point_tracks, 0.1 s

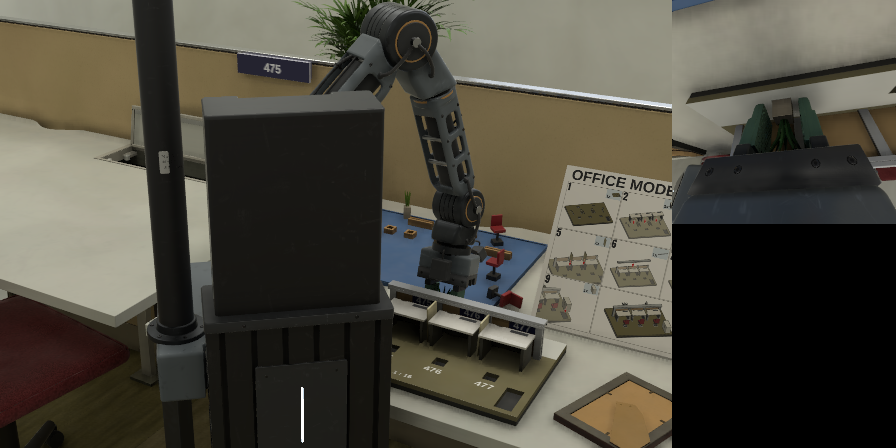R 192 151 1627, -14 98 15, 87 19 -46, 36. Base. Camera 812, 0 -92 -39
0: (451.5, 241.6, 1.610)
1: (427.0, 302.8, 1.640)
2: (455.3, 310.0, 1.615)
base: (0.000, 0.000, 0.000)

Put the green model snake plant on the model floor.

0: (451.6, 239.4, 1.608)
1: (425.6, 300.3, 1.640)
2: (457.0, 308.2, 1.612)
